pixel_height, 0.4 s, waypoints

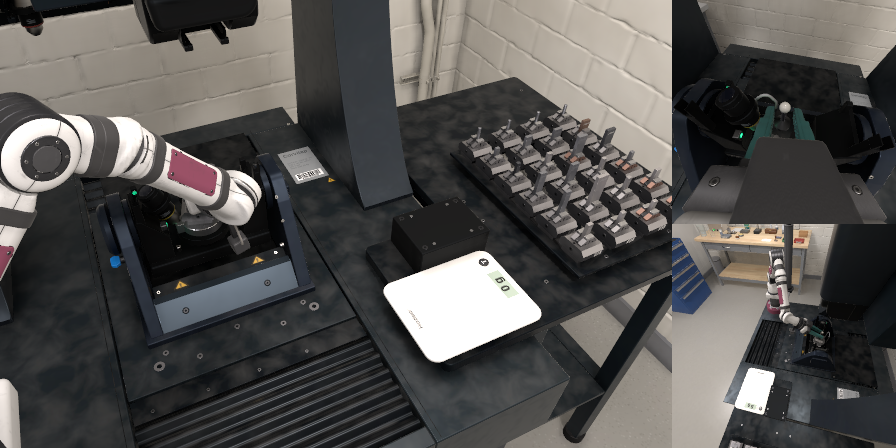R -237 599 720, -43 54 72, 86 -1 52, 27. Camera 749, 0 69 73, 100 0 0

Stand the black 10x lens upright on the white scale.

R191179170500500499517
